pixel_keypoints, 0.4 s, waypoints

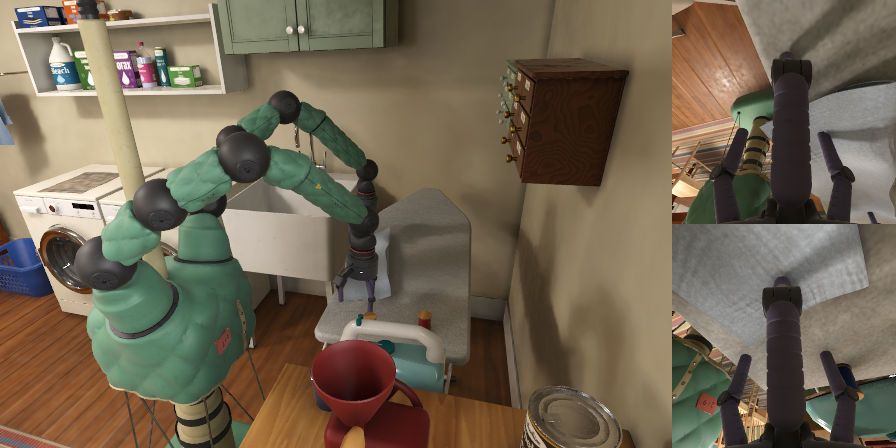R 68 214 1098, 0 91 40, 99 6 -12, 96. L 107 35 1482, 0 90 45, 99 6 -12, 95. Camera 1544, -5 -91 -42

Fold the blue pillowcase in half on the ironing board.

R525548492504603491543608492 L529466497541512498513509497
